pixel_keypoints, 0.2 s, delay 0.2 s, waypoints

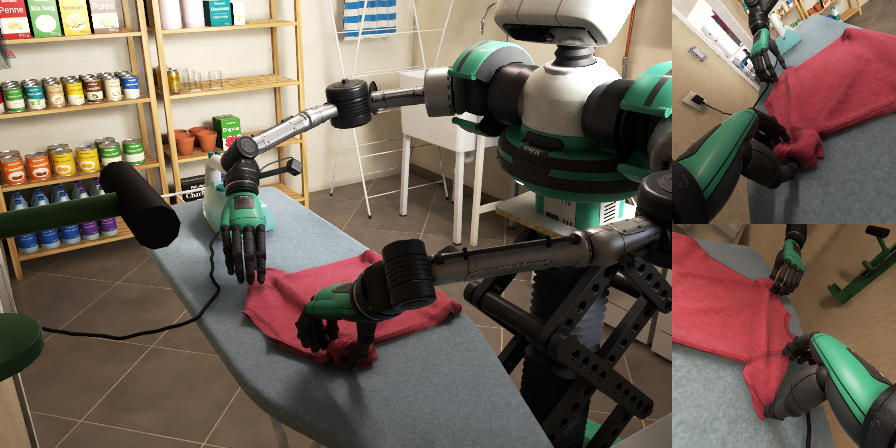R -141 80 1075, 4 98 19, 16 18 -97, 79, tips 14 -1 125, 21 93 126, 4 93 125, -13 93 122, -28 95 107. L 9 172 840, -8 86 51, 63 44 -64, 34, tips 15 -22 124, 21 -71 125, 4 -72 125, -13 -72 122, -27 -74 109. Base. Camera 1388, -2 -92 -38

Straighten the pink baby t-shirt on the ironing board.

R415468502419557504420578499t499497499i500500500m500499500r500499500l501500500 L517582491521705492490660501t500507500i500493500m500493500r500494500l500493500 B500500500
